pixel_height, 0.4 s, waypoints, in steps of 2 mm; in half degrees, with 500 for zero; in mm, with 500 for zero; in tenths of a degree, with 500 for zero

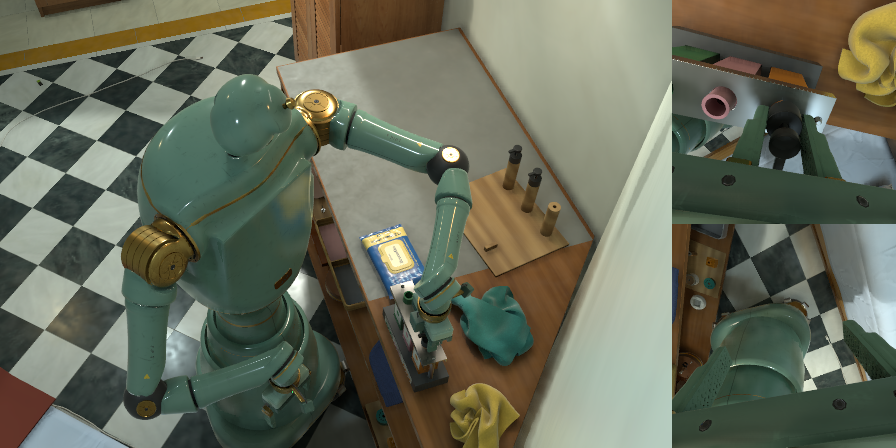R -138 1659 738, 0 100 0, -63 0 -78, 110. L 180 1471 803, 0 100 0, 31 0 -95, 31. Base. Camera 2423, -1 79 61, 100 2 0

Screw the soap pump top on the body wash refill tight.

R288403382 L428338476500536500490 B500500500
